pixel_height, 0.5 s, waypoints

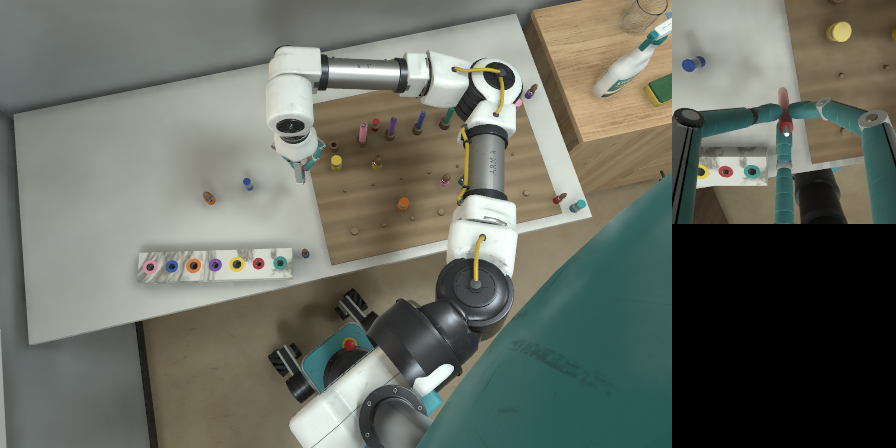R -78 1035 400, 0 100 0, 88 0 -47, 6, tips 0 -8 198, 9 5 199, -8 5 199. Base. Camera 1212, 0 97 26, 100 0 0

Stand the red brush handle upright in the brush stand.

R250250166499500500514t500518493i474486488m526486487 B500500500
